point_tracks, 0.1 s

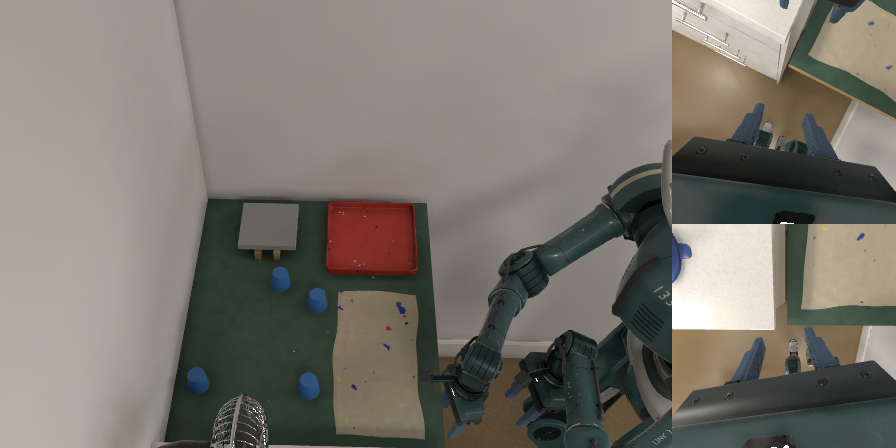R 228 392 1548, -18 67 72, -20 -74 64, 55. L 370 373 1564, -37 67 65, -20 -74 65, 55. Base. Camera 2421, 1 -66 -75
0: (466.0, 386.3, 1.462)
1: (453.4, 434.3, 1.524)
2: (442.5, 400.7, 1.572)
10: (549.2, 374.5, 1.486)
11: (510.3, 390.1, 1.588)
12: (523.1, 422.8, 1.540)
base: (0.000, 0.000, 0.000)

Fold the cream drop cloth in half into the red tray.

0: (466.0, 386.0, 1.462)
1: (453.4, 434.0, 1.524)
2: (442.5, 400.5, 1.573)
10: (549.1, 374.2, 1.487)
11: (510.2, 389.9, 1.588)
12: (523.0, 422.5, 1.540)
base: (0.041, -0.031, -0.053)
